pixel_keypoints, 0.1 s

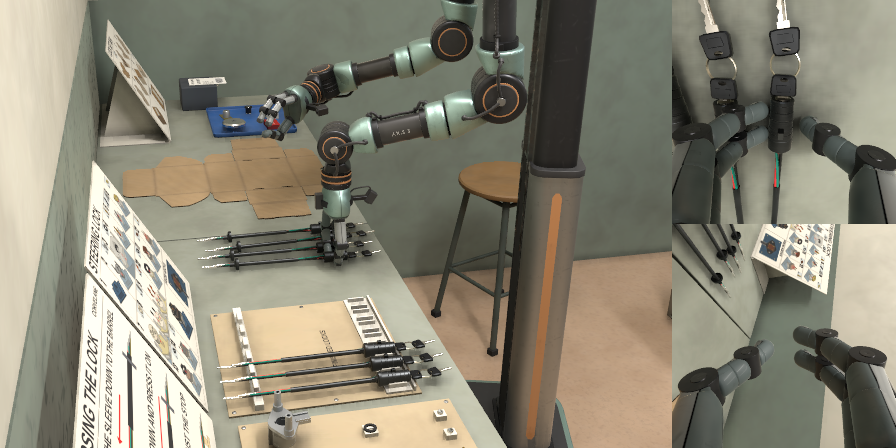R -152 -216 1964, -53 52 -67, 0 -79 -61, 16, tips 0 -17 145, 12 16 147, -12 16 147. L 0 59 1791, 0 91 41, 22 40 -89, 27, tips 0 22 145, 12 -22 147, -12 -21 147. Base. Camera 804, 1 -91 -41

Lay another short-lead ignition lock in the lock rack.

R461318500t500500500i500500500m500500500 L499460500500547503497537497t500495500i500505500m500505500 B500500500
